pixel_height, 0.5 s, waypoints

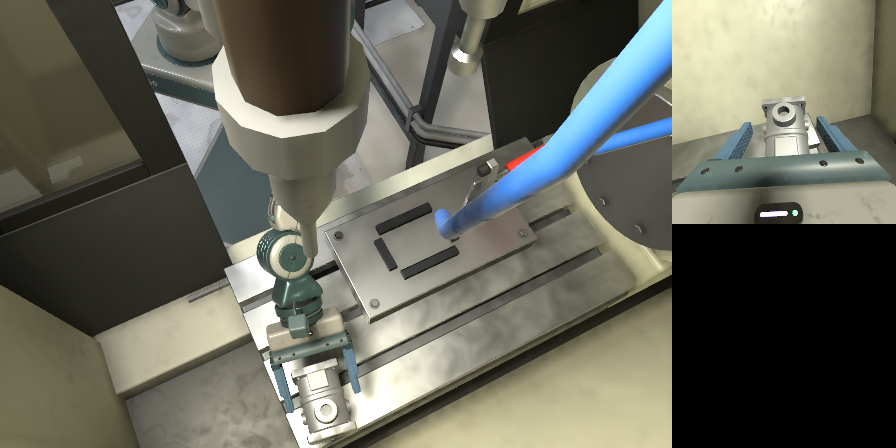R -21 862 117, 23 57 -79, -96 1 -28, 92. Camera 943, 0 91 42, 100 0 0

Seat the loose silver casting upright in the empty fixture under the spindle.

R325408044499499500500
